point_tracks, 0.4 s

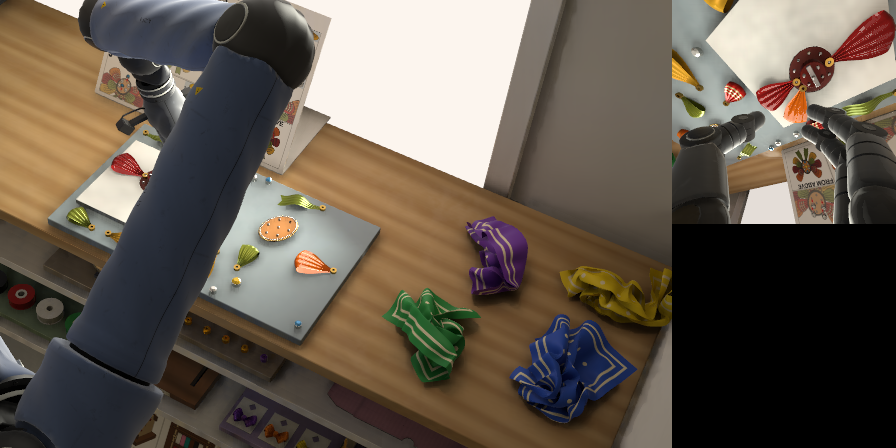R -254 -104 1892, 18 63 76, -41 -65 64, 51, tips 0 -37 176, 15 39 179, -15 35 178. Camera 1416, 8 -68 -73
0: (168.1, 114.3, 1.801)
1: (195.6, 175.7, 1.869)
2: (182.1, 150.4, 1.915)
3: (0.000, -0.037, 0.176)
4: (0.015, 0.039, 0.179)
5: (-0.015, 0.035, 0.178)

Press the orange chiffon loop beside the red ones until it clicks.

0: (170.1, 112.6, 1.797)
1: (184.9, 169.7, 1.883)
2: (173.0, 139.0, 1.916)
3: (0.000, -0.037, 0.177)
4: (0.015, 0.036, 0.178)
5: (-0.015, 0.036, 0.178)
